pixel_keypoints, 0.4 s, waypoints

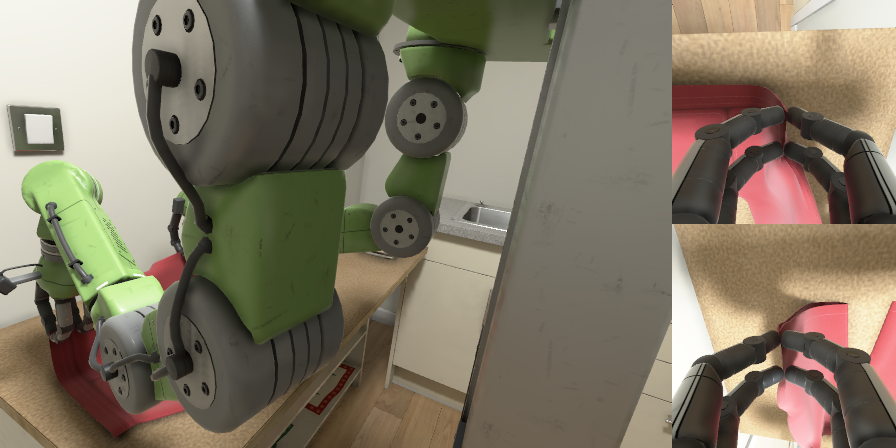R -345 59 831, -28 89 37, 81 42 -42, 0, tips 18 -10 145, 18 5 143, -18 8 144, -18 -8 144. L -457 178 601, -27 89 37, -81 -41 42, 0, tips 18 8 145, 18 -7 143, -18 -7 144, -18 8 144. Base. Camera 466, 10 -96 -28

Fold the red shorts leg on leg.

R380461450367528457372535457t500517491i500478488m500476486r500526486 L243567456238649466243660466t500482491i500524487m500525486r500474485
